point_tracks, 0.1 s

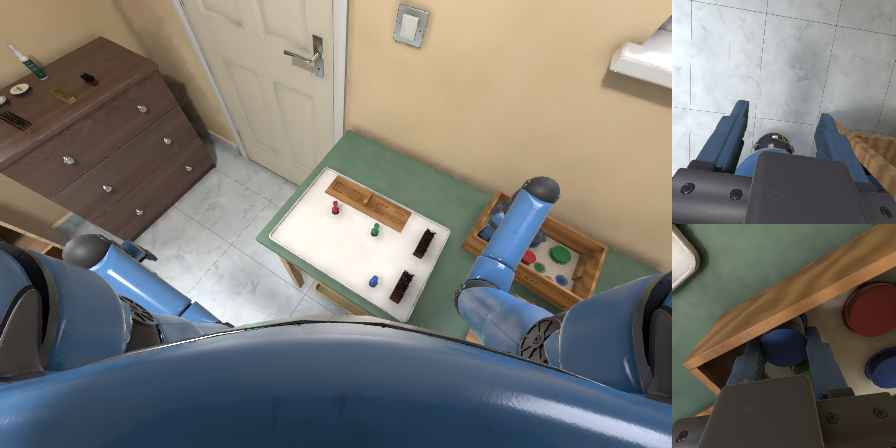R 497 24 828, 0 46 89, 83 -49 25, 41. L -550 122 725, -25 29 93, 57 -73 38, 66. Base. Camera 817, 0 -46 -89
0: (513.0, 212.0, 0.722)
1: (483.6, 235.3, 0.821)
2: (496.7, 225.7, 0.836)
10: (116.1, 259.6, 0.614)
11: (151.9, 254.5, 0.741)
12: (125.7, 278.7, 0.709)
base: (0.000, 0.000, 0.000)

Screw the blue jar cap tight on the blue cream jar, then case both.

0: (512.3, 212.7, 0.724)
1: (484.2, 235.0, 0.825)
2: (495.1, 227.1, 0.837)
10: (116.0, 259.6, 0.614)
11: (151.8, 254.5, 0.741)
12: (125.6, 278.7, 0.709)
